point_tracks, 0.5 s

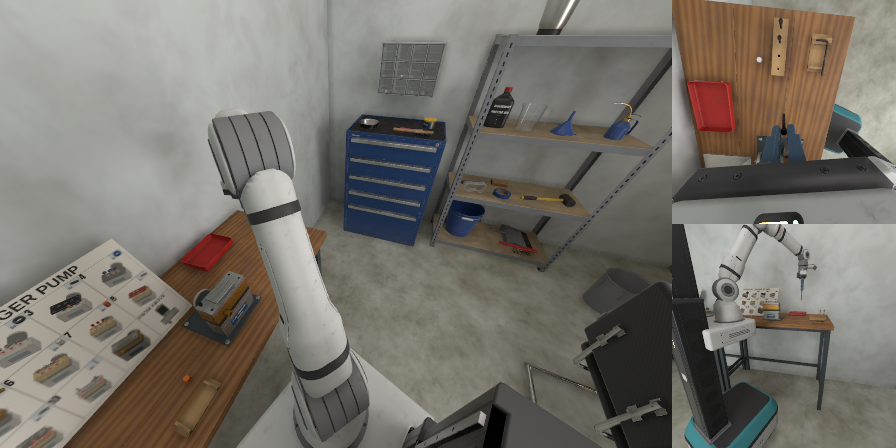R -289 -42 753, 0 77 64, 99 11 -12, 9. Base. Head -51 40. Camera 1496, 0 -76 -64
0: (239.3, 178.5, 0.676)
1: (245.0, 210.1, 0.754)
2: (253.0, 210.9, 0.751)
base: (0.000, 0.000, 0.000)
head: (-0.886, 0.701)

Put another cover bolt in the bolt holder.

0: (260.0, 179.4, 0.809)
1: (264.4, 205.7, 0.889)
2: (268.5, 206.9, 0.883)
